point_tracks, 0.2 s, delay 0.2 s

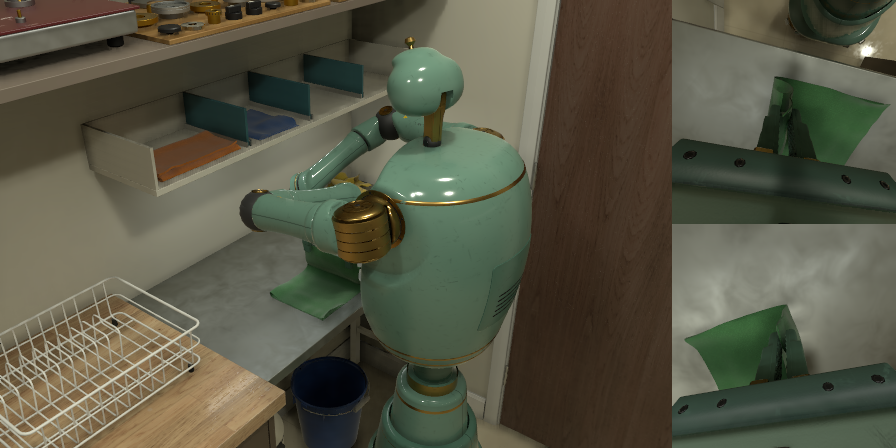R -75 62 1902, 1 78 62, 61 -50 62, 7. L 41 104 1825, 9 82 57, -61 50 -62, 12. Base. Camera 1919, -1 -88 -48
0: (307.0, 211.4, 1.828)
1: (305.4, 247.4, 1.894)
2: (311.5, 242.4, 1.911)
10: (346.7, 225.2, 1.756)
11: (346.7, 264.3, 1.815)
12: (353.6, 258.1, 1.834)
base: (0.000, 0.000, 0.000)

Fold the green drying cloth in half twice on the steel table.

0: (307.6, 211.3, 1.828)
1: (305.9, 247.4, 1.895)
2: (312.1, 242.2, 1.912)
10: (347.1, 225.1, 1.757)
11: (347.7, 263.7, 1.817)
12: (353.5, 258.5, 1.833)
base: (0.000, 0.001, -0.001)
